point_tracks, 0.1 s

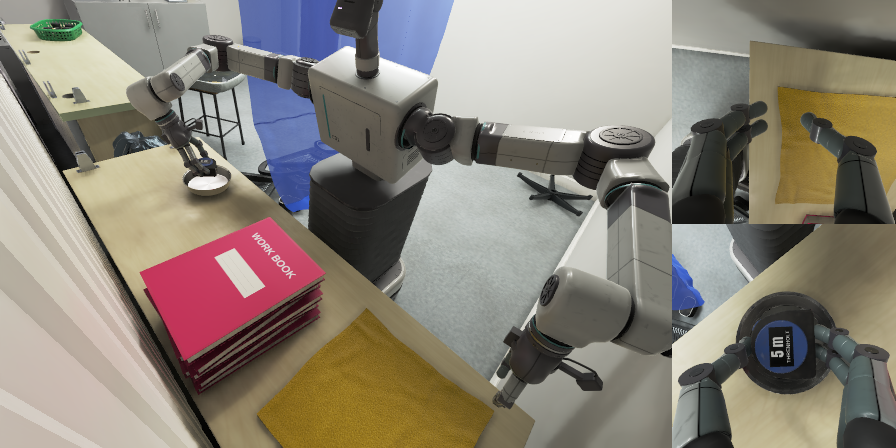R -420 -190 958, 35 65 68, 14 68 -72, 61, tips 0 -40 145, 12 37 146, -12 37 146. L 299 289 531, -8 80 60, -66 41 -63, 36, tips 0 27 146, 12 -26 146, -12 -26 147. Camera 633, 11 -74 -67
0: (176.9, 131.4, 0.877)
1: (205.5, 157.0, 0.987)
2: (201.2, 170.5, 0.929)
3: (0.000, -0.040, 0.145)
4: (0.012, 0.037, 0.146)
5: (-0.012, 0.037, 0.146)
10: (536.1, 348.9, 0.459)
11: (498.8, 398.4, 0.513)
12: (508.6, 374.6, 0.549)
13: (0.000, 0.027, 0.146)
14: (0.012, -0.026, 0.146)
15: (-0.012, -0.026, 0.147)

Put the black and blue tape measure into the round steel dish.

0: (179.6, 139.9, 0.895)
1: (207.0, 165.4, 1.000)
2: (203.6, 176.5, 0.953)
3: (0.000, -0.009, 0.137)
4: (0.012, 0.014, 0.141)
5: (-0.012, 0.012, 0.141)
10: (536.2, 348.9, 0.459)
11: (498.9, 398.4, 0.513)
12: (508.6, 374.6, 0.549)
13: (0.000, 0.027, 0.145)
15: (-0.012, -0.025, 0.147)
